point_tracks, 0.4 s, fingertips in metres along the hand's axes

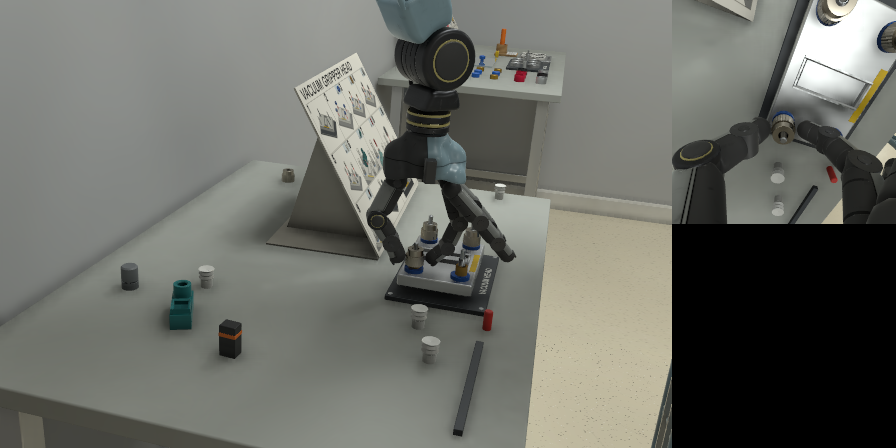R 116 37 1105, -5 93 36, 100 4 4, 29, tips 0 -27 176, 30 124 157, 0 25 178, -30 125 157. Base. Camera 488, 5 -93 -35
0: (422.5, 169.2, 1.063)
1: (398.3, 248.1, 1.105)
2: (431.8, 249.4, 1.106)
3 thumb: (0.000, -0.027, 0.176)
4 index: (0.030, 0.124, 0.157)
5 middle: (0.000, 0.025, 0.178)
6 ring: (-0.030, 0.125, 0.157)
base: (0.000, 0.000, 0.000)

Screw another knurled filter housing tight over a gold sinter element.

0: (422.5, 169.1, 1.062)
1: (405.2, 247.9, 1.105)
2: (424.9, 249.3, 1.104)
3 thumb: (0.000, -0.024, 0.176)
5 middle: (0.000, 0.020, 0.178)
6 ring: (-0.030, 0.124, 0.158)
